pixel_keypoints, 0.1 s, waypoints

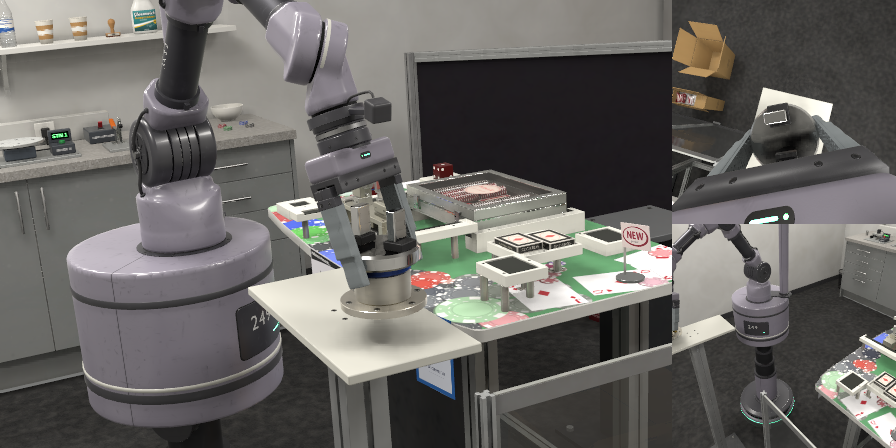R 58 48 1112, 31 95 5, -64 25 -73, 94. Camera 1552, -8 -96 -26

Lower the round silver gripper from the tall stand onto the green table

R515412500572538496520575504
